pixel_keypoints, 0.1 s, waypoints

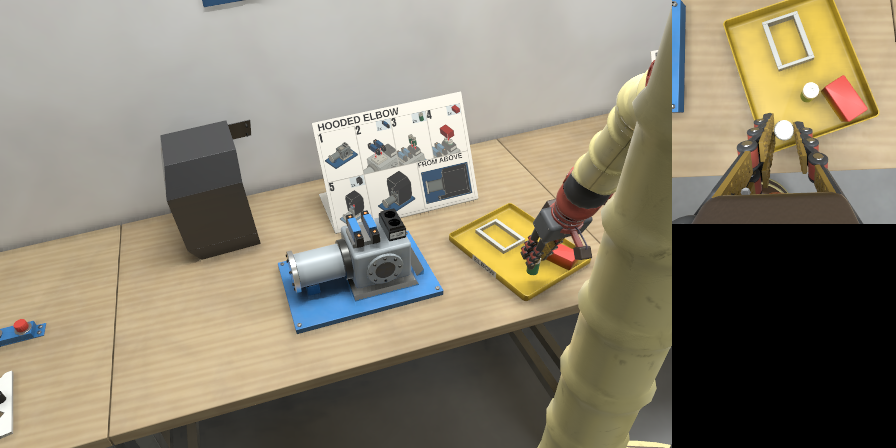R 447 69 1208, -1 49 87, 96 -23 14, 25. Base. Camera 969, -9 -76 -64

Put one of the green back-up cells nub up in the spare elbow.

R676464487652509488666504487 B500500500
